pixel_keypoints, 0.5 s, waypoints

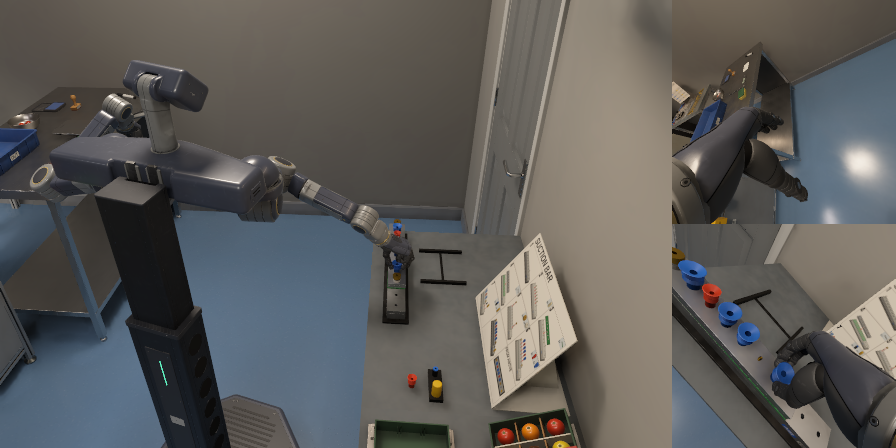R 196 131 1734, 2 81 59, 98 -14 17, 20, tips 15 29 124, 26 63 125, 6 65 125, -11 43 56, -22 42 51. L -687 -253 1889, 3 83 56, 25 54 -81, 96, tips 15 12 123, 21 -106 124, 4 -106 125, -13 -107 122, -28 -104 102. Base. Camera 2023, -2 -83 -56

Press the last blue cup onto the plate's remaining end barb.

R561515501556561501563559500t504528490i495487496m500484494r500500500l501500501 L297343500304402500306380500 B500500500
